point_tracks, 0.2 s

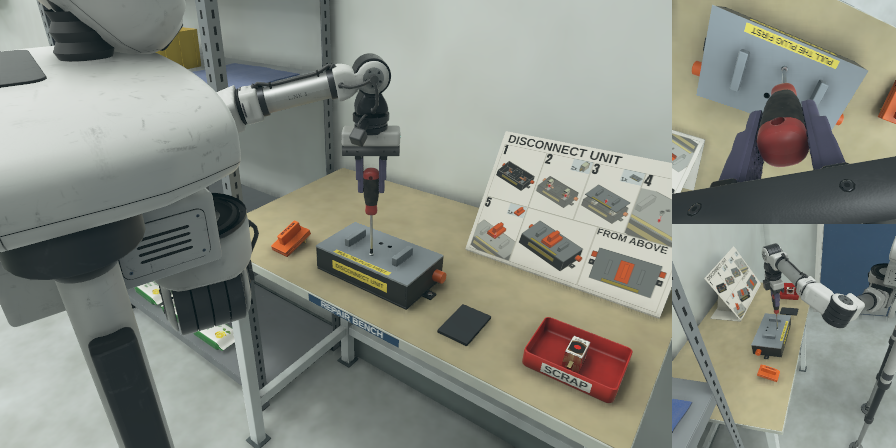R 72 -78 1004, 4 88 48, -99 -2 11, 31. Base. Camera 649, -3 -88 -48
0: (370.1, 128.1, 0.946)
1: (382.9, 185.1, 1.001)
2: (357.8, 184.9, 1.007)
base: (0.000, 0.000, 0.000)

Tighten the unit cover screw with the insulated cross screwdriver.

0: (369.7, 130.9, 0.950)
1: (378.1, 189.7, 0.996)
2: (361.2, 185.1, 1.019)
